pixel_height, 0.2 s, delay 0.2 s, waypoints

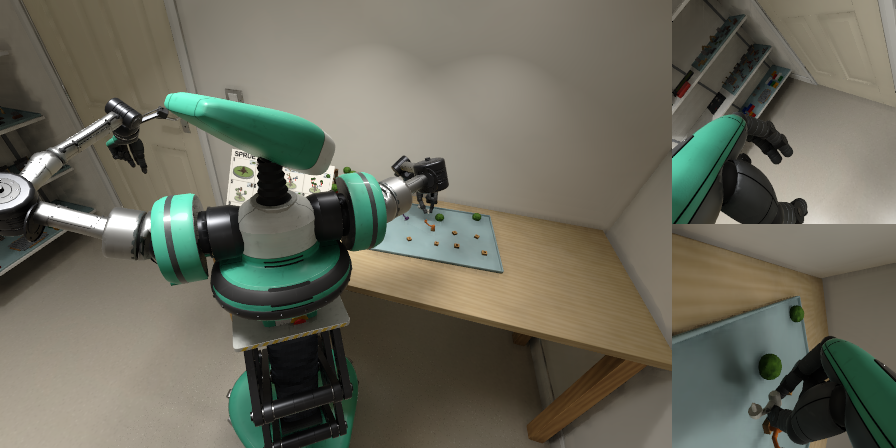R 411 780 1059, 14 82 -56, 98 -5 18, 2, tips 15 34 124, 16 58 126, 7 44 66, -10 41 59, -21 40 54. L -599 504 879, 0 100 0, 75 0 -66, 45, tips 15 -16 124, 24 -76 125, 6 -77 125, -10 -40 66, -21 -39 59. Base. Camera 835, 2 63 77, 100 -3 0

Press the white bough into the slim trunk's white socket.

R430210065515553496498t501507498i501494498m500500500r500500500l501499499 L138165331500499499501t500500500i500500500r500500500l500500500 B500500500
